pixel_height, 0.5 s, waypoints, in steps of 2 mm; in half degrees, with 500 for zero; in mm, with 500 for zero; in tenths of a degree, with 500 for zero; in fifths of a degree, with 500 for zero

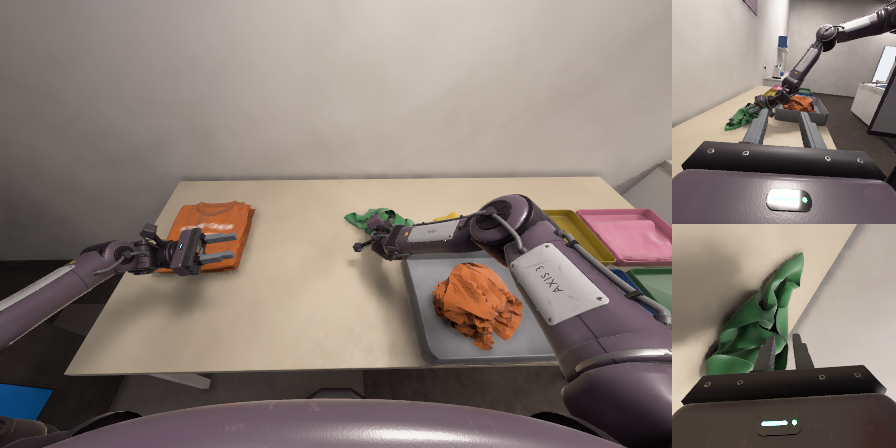R 152 680 583, 4 47 88, -55 -73 41, 24. L -265 498 342, 99 -5 15, 15 0 -99, 44. Base. Head 0 50. Camera 762, 0 77 64, 100 0 0

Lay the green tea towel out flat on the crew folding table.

R381218047496532554504 L229245132500500500500 B500500500
